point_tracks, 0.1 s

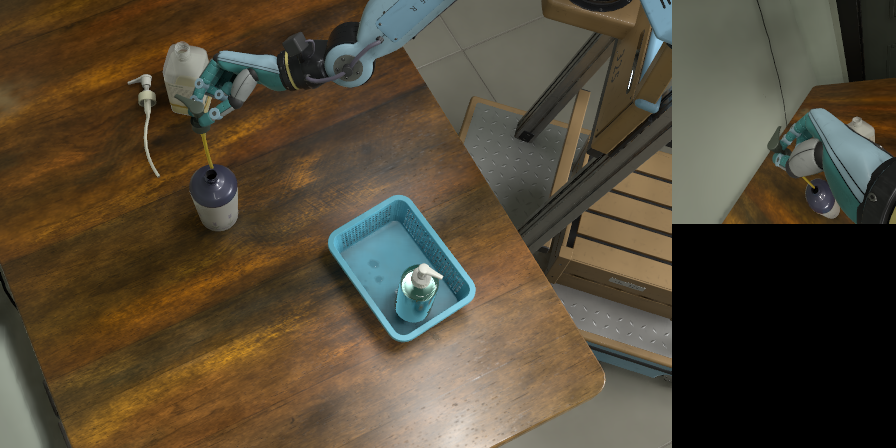R -197 -163 1419, -65 74 14, -69 -66 29, 0, tips 15 37 124, 16 57 125, 7 45 64, -10 42 57, -22 42 52. Camera 1591, 3 -40 -91
0: (253.2, 48.8, 1.403)
1: (204.9, 116.2, 1.417)
2: (196.0, 107.6, 1.422)
3: (0.015, 0.037, 0.124)
4: (0.016, 0.057, 0.125)
5: (0.007, 0.045, 0.064)
6: (-0.010, 0.042, 0.057)
7: (-0.022, 0.042, 0.052)

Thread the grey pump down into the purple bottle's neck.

0: (254.7, 52.1, 1.412)
1: (206.1, 118.8, 1.423)
2: (197.2, 110.3, 1.429)
3: (0.017, 0.044, 0.122)
4: (0.017, 0.050, 0.123)
7: (-0.021, 0.041, 0.052)
